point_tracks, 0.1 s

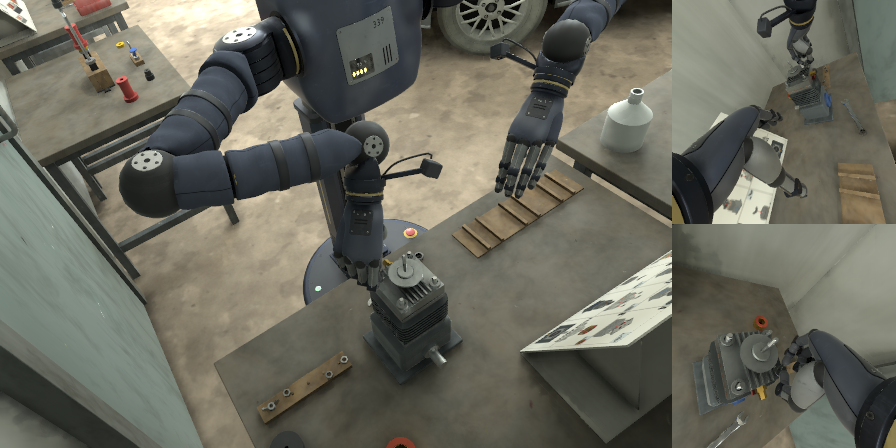R 67 87 840, 16 66 74, -23 75 -62, 1, tips 16 36 106, 20 59 108, 7 45 71, -10 41 63, -22 41 57. L 316 -96 894, 2 75 66, 52 -57 64, 96, tips 15 14 122, 21 -109 123, 4 -109 124, -13 -109 121, -28 -107 100. Base. Camera 894, -16 -66 -74
0: (366.7, 228.3, 0.751)
1: (376.2, 269.8, 0.846)
2: (373.9, 280.2, 0.833)
3: (0.016, 0.036, 0.106)
4: (0.020, 0.059, 0.108)
5: (0.007, 0.045, 0.071)
6: (-0.010, 0.041, 0.063)
7: (-0.022, 0.041, 0.057)
10: (528.1, 107.9, 0.816)
11: (521.5, 153.2, 0.931)
12: (502.4, 185.8, 0.857)
13: (0.015, 0.014, 0.122)
14: (0.021, -0.109, 0.123)
15: (0.004, -0.109, 0.124)
16: (-0.013, -0.109, 0.121)
17: (-0.028, -0.107, 0.100)
base: (0.000, 0.000, 0.000)

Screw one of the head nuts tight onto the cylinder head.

0: (366.9, 228.5, 0.752)
1: (376.2, 270.2, 0.847)
2: (374.1, 280.0, 0.834)
3: (0.019, 0.037, 0.105)
4: (0.019, 0.057, 0.107)
7: (-0.021, 0.041, 0.057)
10: (528.1, 107.9, 0.816)
11: (521.5, 153.2, 0.931)
12: (502.5, 185.8, 0.857)
13: (0.015, 0.015, 0.122)
14: (0.021, -0.108, 0.123)
16: (-0.013, -0.110, 0.121)
17: (-0.028, -0.107, 0.099)
